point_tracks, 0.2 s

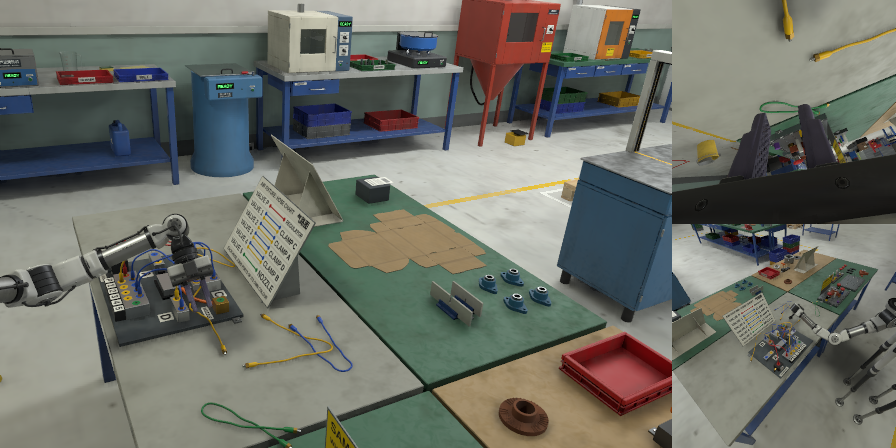R -355 215 1528, 35 92 -18, 91 -29 31, 28. Base. Camera 1003, 5 -90 -43
0: (186.8, 262.0, 1.549)
1: (191.9, 307.2, 1.520)
2: (209.6, 301.2, 1.535)
base: (0.000, 0.000, 0.000)

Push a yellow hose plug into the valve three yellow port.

0: (187.6, 262.5, 1.552)
1: (192.6, 307.7, 1.523)
2: (210.2, 301.7, 1.538)
base: (0.032, 0.022, 0.000)
